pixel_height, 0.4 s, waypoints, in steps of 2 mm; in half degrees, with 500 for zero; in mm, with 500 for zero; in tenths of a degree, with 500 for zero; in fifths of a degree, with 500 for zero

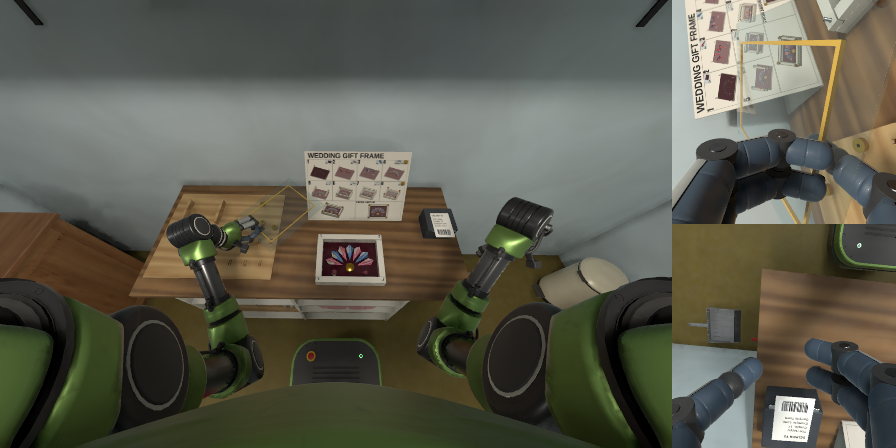R 470 624 277, 0 100 -1, -98 0 -18, 31, tips 0 -25 145, 12 24 147, -12 24 146. L -258 653 410, 60 45 66, -31 89 -33, 0, tips 0 24 145, 12 19 116, -12 19 116. Base. Head 0 57. Camera 1654, 0 85 53, 100 0 0

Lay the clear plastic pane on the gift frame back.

R491255515500500500499t500499500i500499500m500500500 L292233487497553504501t500475489i500505499m500505499 B500500500
